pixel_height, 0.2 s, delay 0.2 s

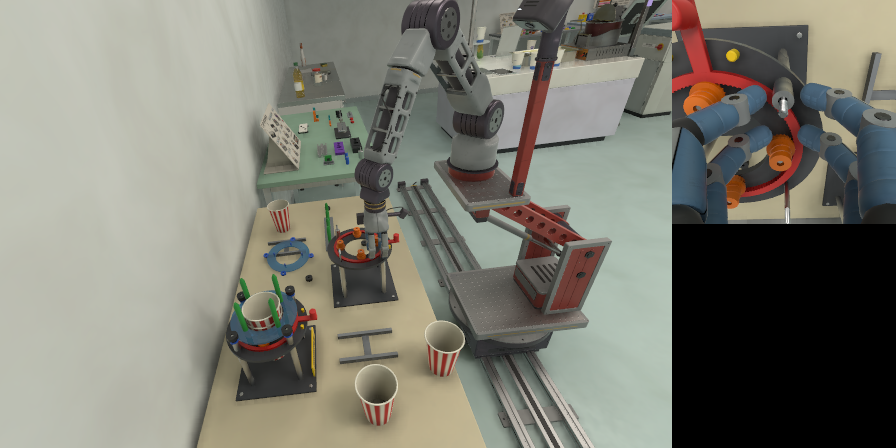R 55 643 786, -1 100 -1, 6 0 -100, 25, tips 18 -20 146, 18 20 147, -18 19 146, -18 -18 146. Base. Camera 830, -6 56 82, 99 11 0

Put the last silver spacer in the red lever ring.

R372223244500505500511t500494500i500506500m500507501r500493501
